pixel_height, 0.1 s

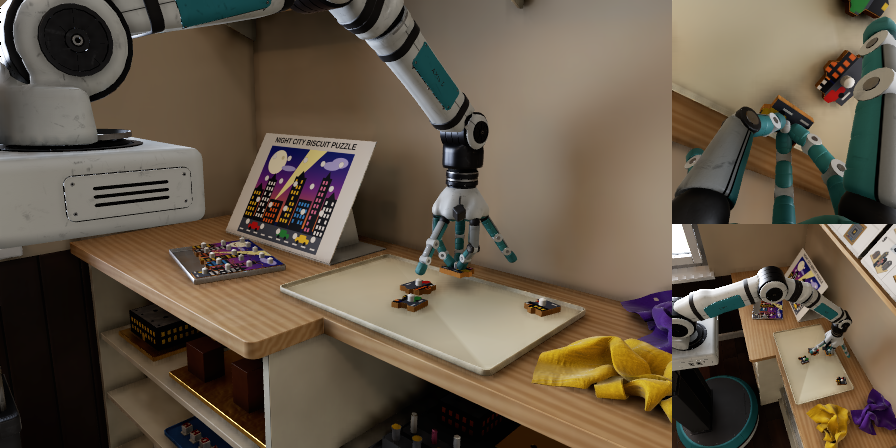R 238 318 1017, 1 100 0, -37 0 93, 7, tips 0 -11 145, 103 -33 137, 7 10 146, -7 9 146, -102 -33 139. Base. Camera 371, 0 23 97, 100 0 0

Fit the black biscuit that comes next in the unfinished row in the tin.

R440251071500502501493t500507496i494502504m496494496r504495496l501501501 B500500500
